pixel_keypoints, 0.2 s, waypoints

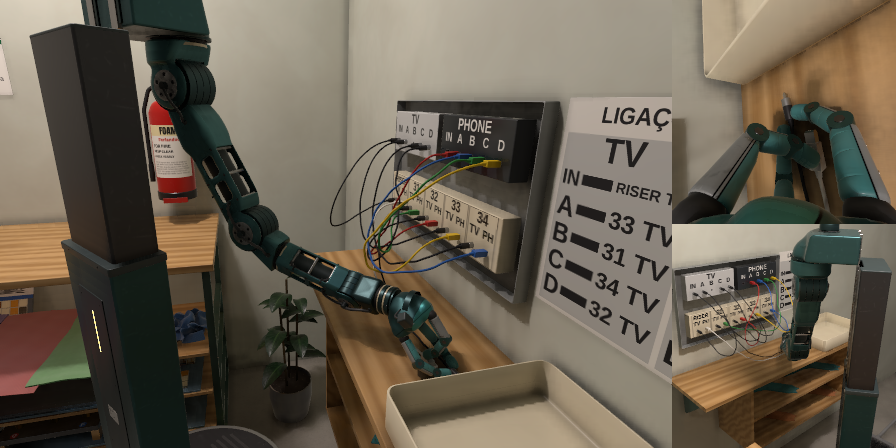R 218 265 741, 63 74 -25, -51 63 58, 27, tips 0 29 106, 16 9 151, -16 9 152. Base. Camera 493, 1 -95 -30

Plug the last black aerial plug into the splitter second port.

R571636502622703501603720505t500500499i504503504m497502504
